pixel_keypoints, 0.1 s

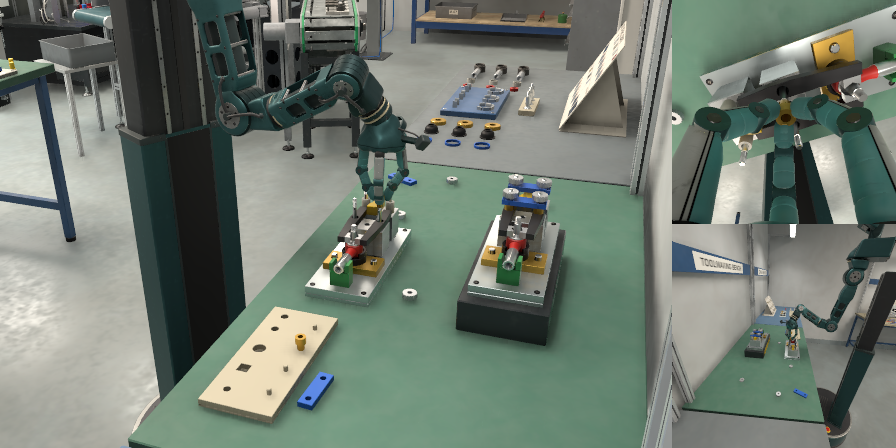R 86 -58 1410, -1 93 37, -93 13 -34, 11, tips 0 -13 152, 13 8 152, -11 7 152. Base. Camera 699, -2 -90 -43

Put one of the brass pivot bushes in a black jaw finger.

R545378505547465504538467506t500514492i479488487m519491488 B500500500
